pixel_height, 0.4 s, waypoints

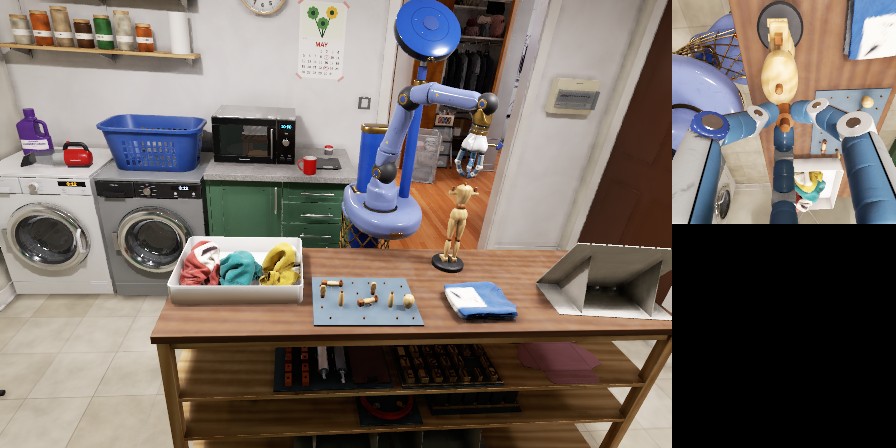R 513 456 1420, -7 100 0, -47 -3 -88, 10, tips 0 -13 146, 13 7 146, -10 6 146. Base. Camera 860, 3 44 90, 100 -7 0

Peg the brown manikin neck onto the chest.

R466175390501500500490t500506497i492495496m508496496 B500500500
